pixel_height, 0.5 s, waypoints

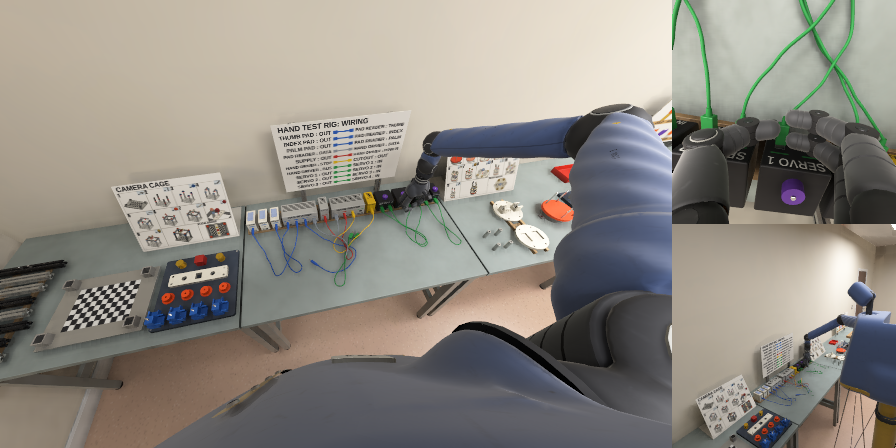R 367 836 750, 0 100 1, -94 0 -33, 6, tips 0 -16 159, 15 11 160, -15 13 161. Base. Head -12 52. Camera 880, 0 79 61, 100 0 0

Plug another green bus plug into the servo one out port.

R409206044500500500494t500514491i500489493m500488493 B500500500
